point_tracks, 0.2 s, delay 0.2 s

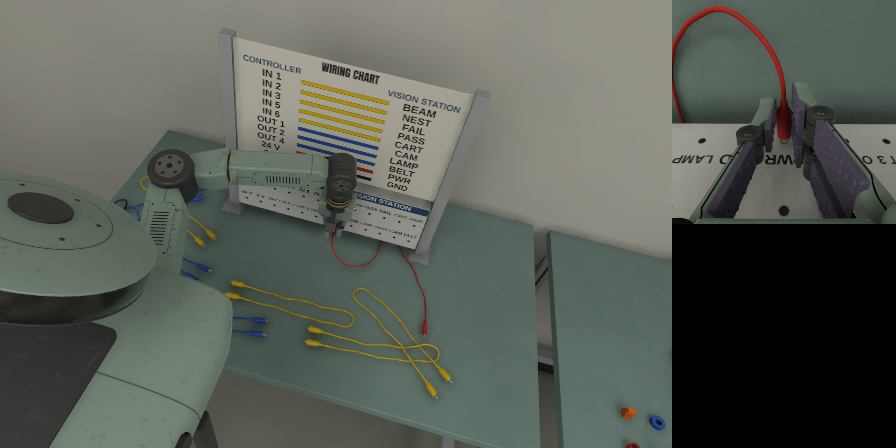R -5 15 1279, -7 52 85, -96 -26 8, 12. Base. Camera 1041, 12 -65 -75
0: (336.4, 203.6, 1.176)
1: (339.0, 230.2, 1.277)
2: (327.3, 227.1, 1.280)
base: (0.000, 0.000, 0.000)

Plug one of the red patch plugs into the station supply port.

0: (338.0, 199.8, 1.186)
1: (338.2, 225.8, 1.287)
2: (331.0, 223.9, 1.289)
